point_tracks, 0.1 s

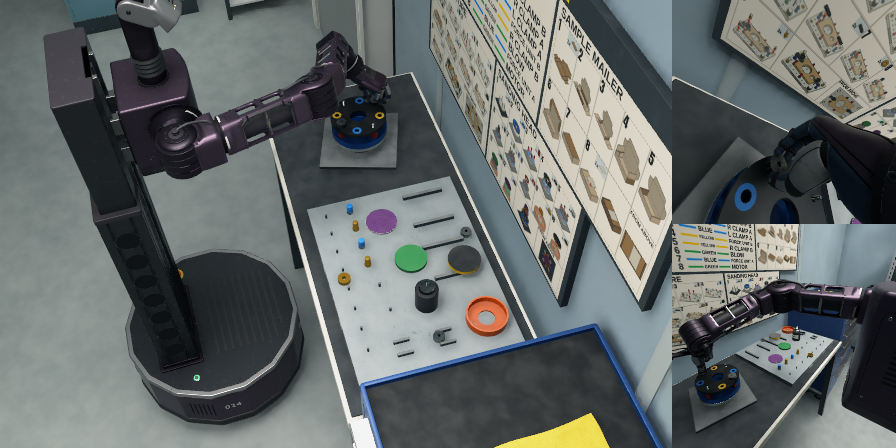R 100 -321 2112, 6 62 78, 99 6 -13, 18, tips 12 22 104, 20 53 105, 5 52 105, -8 35 48, -18 34 43. Base. Camera 1577, -7 -62 -78
0: (372.5, 62.6, 2.018)
1: (366.6, 98.1, 2.114)
2: (381.2, 98.8, 2.109)
3: (0.012, 0.022, 0.104)
4: (0.020, 0.053, 0.105)
5: (0.005, 0.052, 0.105)
6: (-0.008, 0.035, 0.048)
7: (-0.018, 0.034, 0.043)
base: (0.000, 0.000, 0.000)

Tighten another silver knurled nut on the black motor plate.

0: (372.6, 62.9, 2.019)
1: (369.9, 97.9, 2.116)
2: (378.0, 100.2, 2.108)
3: (0.015, 0.040, 0.099)
4: (0.019, 0.047, 0.103)
5: (0.005, 0.046, 0.102)
